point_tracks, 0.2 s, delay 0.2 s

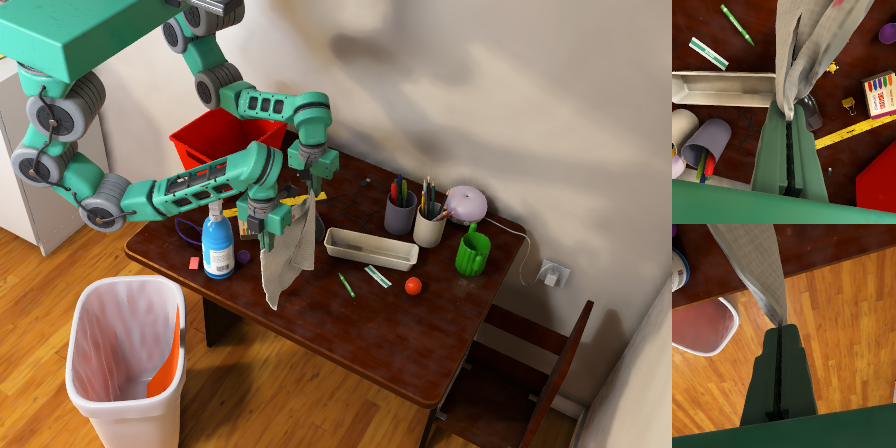R -153 60 1614, -1 74 68, 88 33 -35, 2. L -52 -67 1746, 0 74 68, -89 -30 34, 2. Base. Camera 2184, 7 -71 -70
0: (263.3, 209.4, 1.533)
1: (262.5, 248.0, 1.618)
2: (270.6, 251.3, 1.610)
10: (312.5, 155.8, 1.665)
11: (309.7, 194.1, 1.750)
12: (317.7, 196.8, 1.743)
base: (0.000, 0.000, 0.000)

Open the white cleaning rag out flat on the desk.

0: (261.4, 208.2, 1.531)
1: (261.6, 247.1, 1.616)
2: (269.2, 250.1, 1.609)
10: (311.9, 155.9, 1.665)
11: (309.0, 196.5, 1.744)
12: (317.1, 195.0, 1.748)
